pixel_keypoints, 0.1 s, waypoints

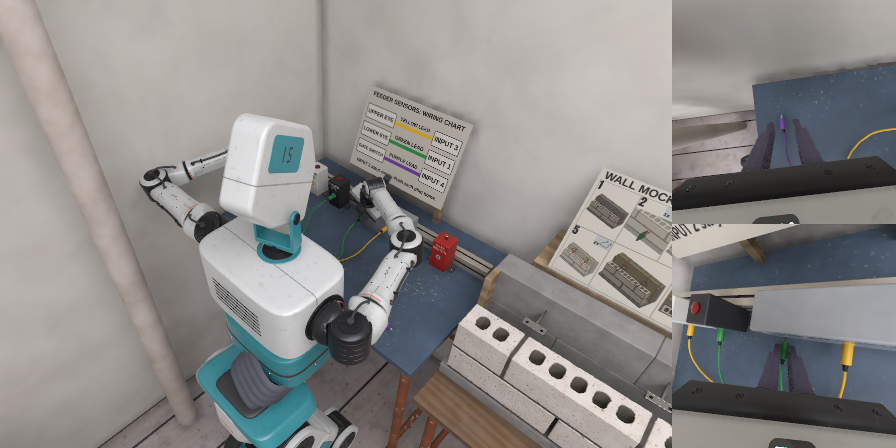R 94 -24 1657, -10 34 94, 65 73 -20, 13. L -326 -87 1643, -22 59 78, 69 -48 55, 34. Base. Camera 1130, 0 -75 -66

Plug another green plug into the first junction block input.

R530470500523486500527492501 L411429500 B500500500
